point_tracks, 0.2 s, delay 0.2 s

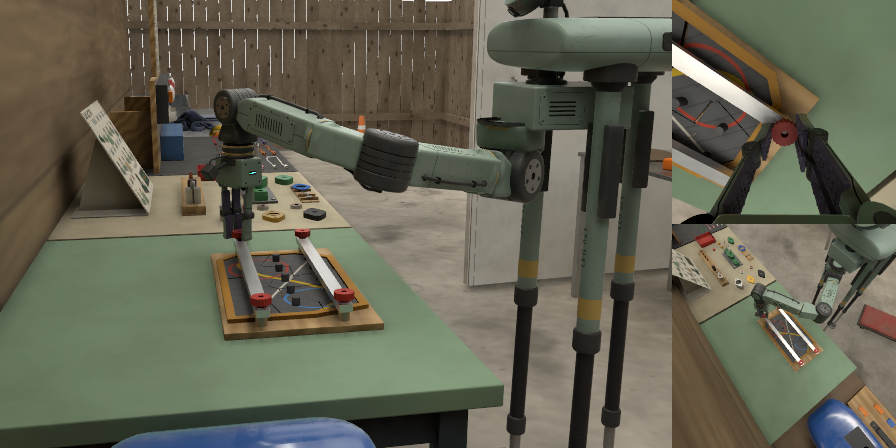R -192 12 1566, 0 97 22, -72 -16 67, 28. Base. Camera 428, 0 -97 -22
0: (237.6, 169.7, 1.539)
1: (246.8, 230.9, 1.549)
2: (231.4, 227.0, 1.582)
base: (0.000, 0.000, 0.000)

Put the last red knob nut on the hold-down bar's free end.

0: (237.7, 171.3, 1.539)
1: (236.9, 232.8, 1.547)
2: (241.1, 228.2, 1.585)
